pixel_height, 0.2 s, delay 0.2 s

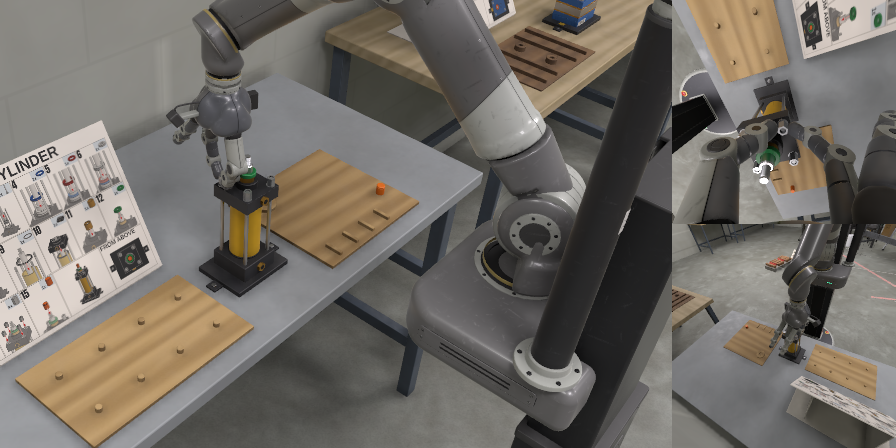R -122 881 1253, 0 100 0, -54 0 84, 13, tips 0 -21 176, 30 122 160, 0 15 178, -30 123 158. Base. Camera 1101, 6 62 79, 100 -10 0

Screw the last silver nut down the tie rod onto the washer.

R221171220500515500487t500508497i500500500m500487495r500499502 B500500500
